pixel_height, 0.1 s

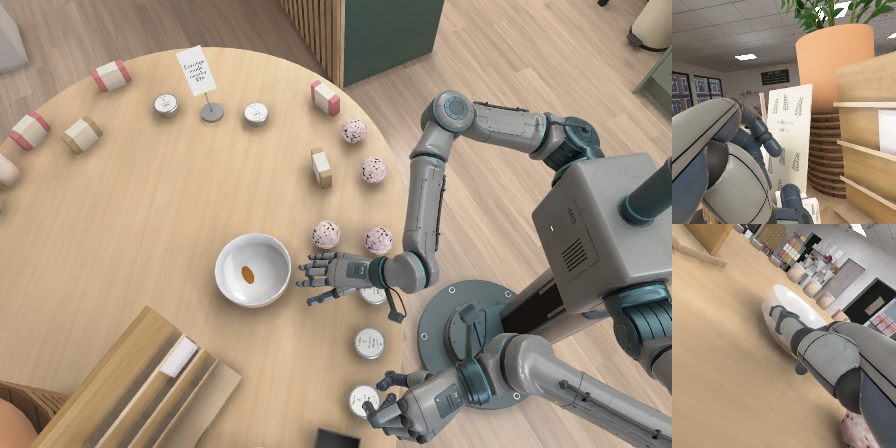R -12 1022 324, -33 94 5, -93 -34 14, 0, tips 65 96 80, 23 118 112, 4 93 116, -14 119 113, -35 108 94. L 49 744 71, -78 62 8, 52 56 64, 14, tips 18 -24 104, 17 -70 105, 7 -37 86, -9 -32 78, -18 -32 70. Camera 1037, 0 90 43, 100 0 0

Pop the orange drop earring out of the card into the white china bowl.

R328287015t500500500i500500500m500500500l500500500 L368396293500500500499i500500500m500500499r500500499l500500501
